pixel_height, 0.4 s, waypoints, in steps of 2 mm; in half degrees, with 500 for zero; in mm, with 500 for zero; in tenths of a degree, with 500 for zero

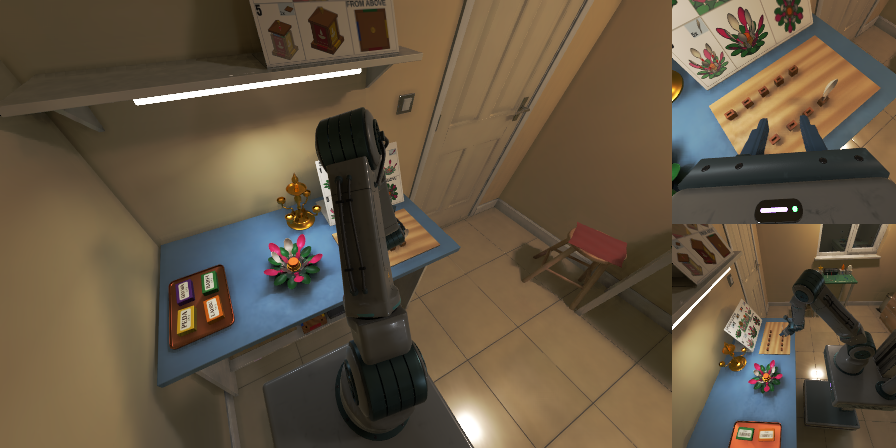R 175 688 597, 10 76 64, 99 -1 -15, 45. Base. Camera 1628, 0 72 69, 100 0 0

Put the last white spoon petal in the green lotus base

R402233464507441501500 B500500500
